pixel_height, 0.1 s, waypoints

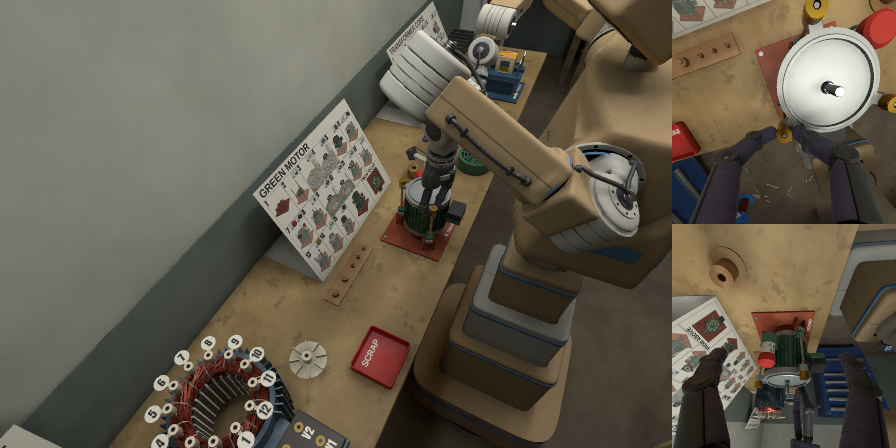R 255 682 845, -30 84 -45, 83 0 -56, 126, tips 0 -75 146, 0 74 147. L 172 693 631, 0 100 0, 71 0 71, 15, tips 0 16 146, 0 -15 147. Base. Camera 862, -7 76 65, 100 9 0

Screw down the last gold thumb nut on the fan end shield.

R451144181500500500499t500500500i500499500 L433207169500501500485t500495500i500506500 B500500500
